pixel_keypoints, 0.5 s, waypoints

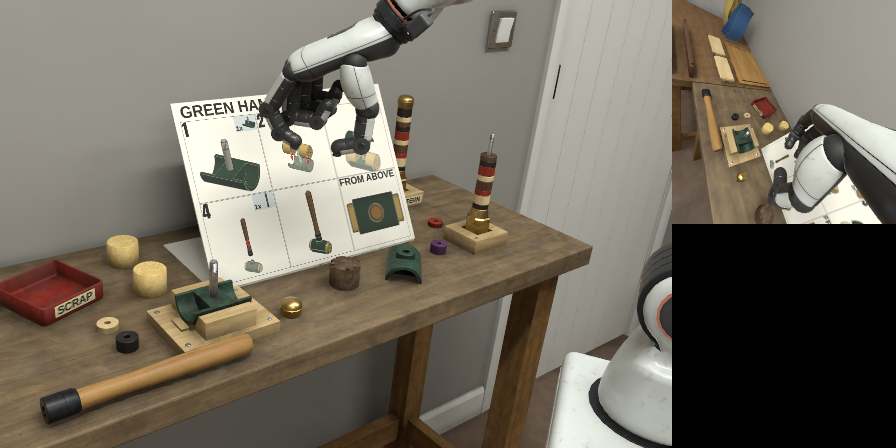R -28 -98 974, -12 90 42, -97 -19 13, 23, tips 24 36 155, 24 97 157, 9 62 105, -14 57 94, -30 55 85. Base. Camera 561, 7 -91 -41

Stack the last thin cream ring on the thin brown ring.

R489263500492396500466389500t500500500i500500500m500500500r500500500l500500500 B503501519
